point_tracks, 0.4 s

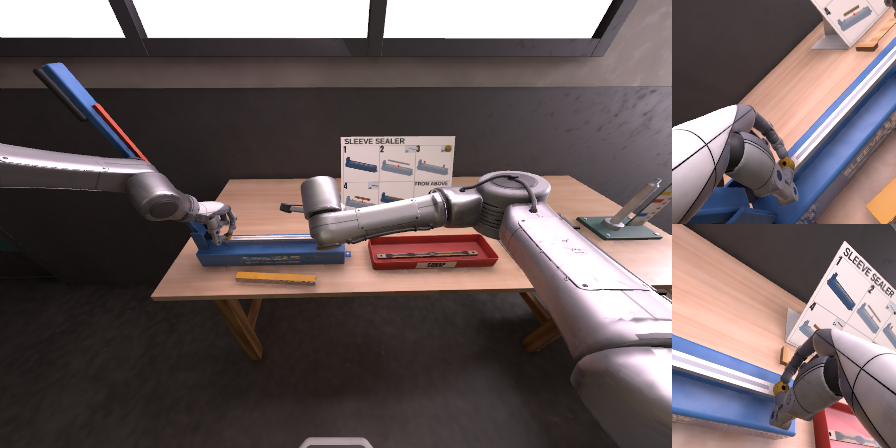R -21 32 672, 0 76 65, 24 -63 74, 4, tips 17 36 122, 20 65 123, 7 49 68, -11 47 60. L -325 37 666, 0 76 65, -24 63 -74, 4, tips 17 -37 122, 20 -65 124, 7 -49 68, -11 -46 60. Base. Head 0 40. Camera 550, 0 -76 -65
0: (327.0, 200.7, 0.594)
1: (326.9, 236.5, 0.663)
2: (329.0, 231.2, 0.681)
3: (0.017, 0.036, 0.122)
4: (0.020, 0.065, 0.123)
5: (0.007, 0.049, 0.068)
6: (-0.011, 0.047, 0.060)
10: (211.2, 202.1, 0.589)
11: (223.1, 238.2, 0.657)
12: (228.0, 232.7, 0.675)
13: (0.017, -0.037, 0.122)
14: (0.020, -0.065, 0.124)
15: (0.007, -0.049, 0.068)
16: (-0.011, -0.046, 0.060)
base: (0.000, 0.000, 0.000)
head: (-0.001, 0.698)

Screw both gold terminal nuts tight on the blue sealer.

0: (326.9, 200.6, 0.595)
1: (327.2, 236.5, 0.663)
2: (328.5, 230.8, 0.682)
3: (0.017, 0.035, 0.122)
4: (0.020, 0.066, 0.123)
5: (0.007, 0.048, 0.068)
6: (-0.011, 0.046, 0.061)
10: (210.9, 202.1, 0.588)
11: (223.2, 238.4, 0.656)
12: (227.5, 232.6, 0.675)
13: (0.017, -0.036, 0.122)
14: (0.020, -0.066, 0.124)
15: (0.007, -0.048, 0.068)
16: (-0.011, -0.046, 0.061)
base: (0.000, 0.000, -0.001)
